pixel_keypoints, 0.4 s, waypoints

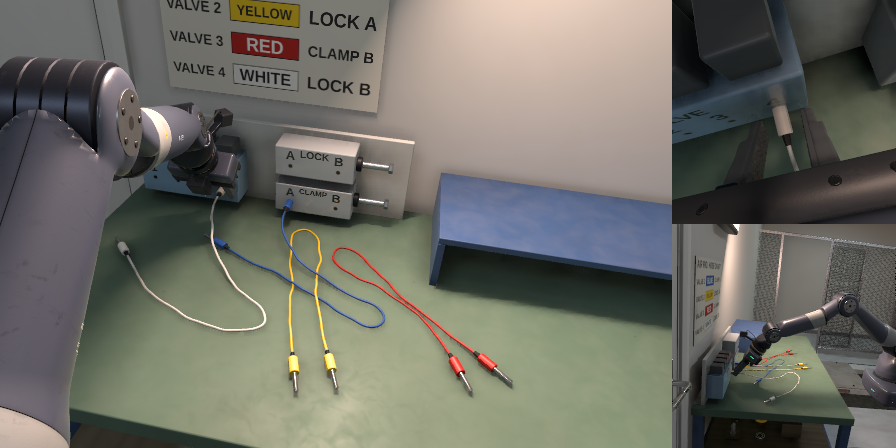R -222 -66 956, 6 34 94, 98 16 -12, 34. Base. Camera 555, 6 -83 -56

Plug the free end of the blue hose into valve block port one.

R362400490369441491396448491 B500500500
